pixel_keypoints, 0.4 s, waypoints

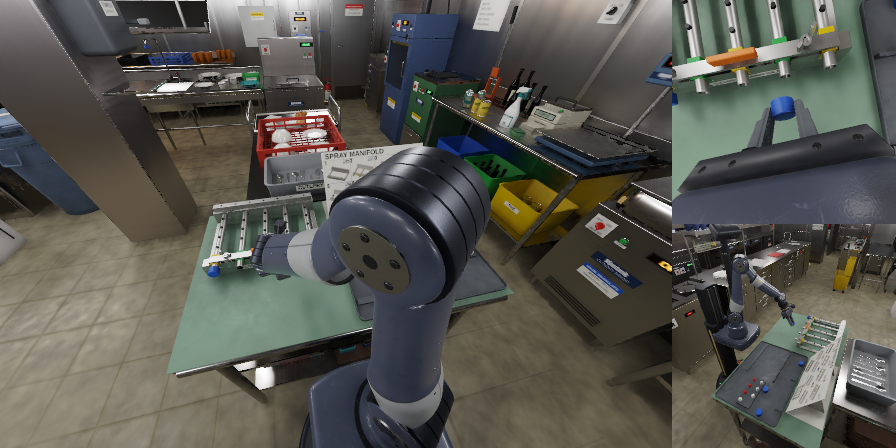R -151 123 664, -9 28 95, 95 -26 17, 31. Base. Camera 656, 0 -72 -69

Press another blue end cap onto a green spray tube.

R397568492406559503413557495 B500500500
